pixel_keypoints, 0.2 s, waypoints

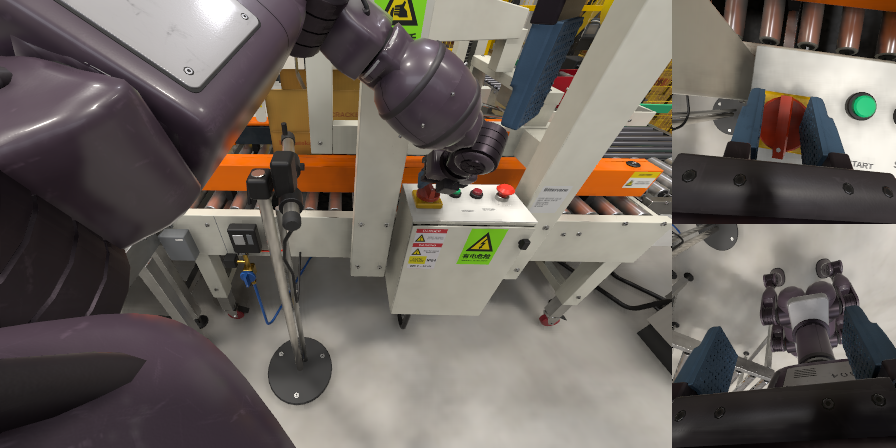R 153 -50 137, 0 75 66, 69 48 -55, 94. L 220 -100 628, -13 16 98, 98 15 11, 33. Camera 1181, 0 -75 -66

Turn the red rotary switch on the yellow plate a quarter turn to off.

R950034503 L623405501597436498590433504
